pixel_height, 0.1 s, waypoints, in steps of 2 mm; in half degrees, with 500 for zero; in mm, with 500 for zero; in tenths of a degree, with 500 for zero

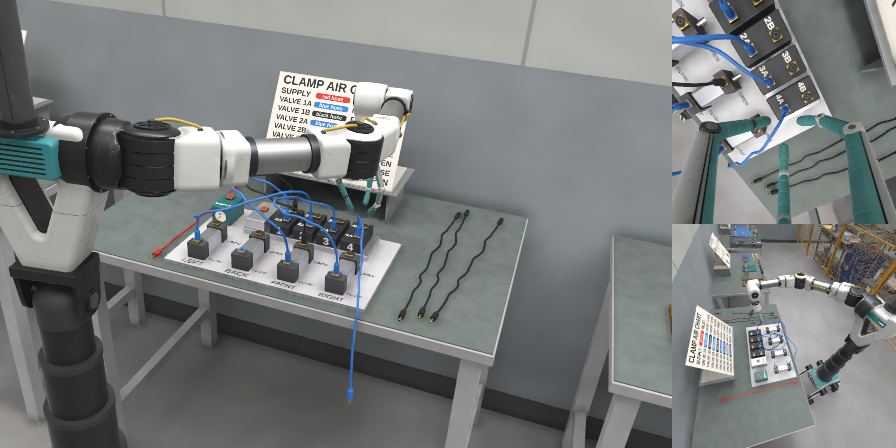R 108 798 1547, 0 100 0, 98 0 18, 46, tips 0 -29 199, 25 14 199, -26 15 199. Base. Camera 1803, 2 48 87, 100 -5 0

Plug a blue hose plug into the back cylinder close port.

R366204509500508500501t500499500i500500500m499500500 B500500500
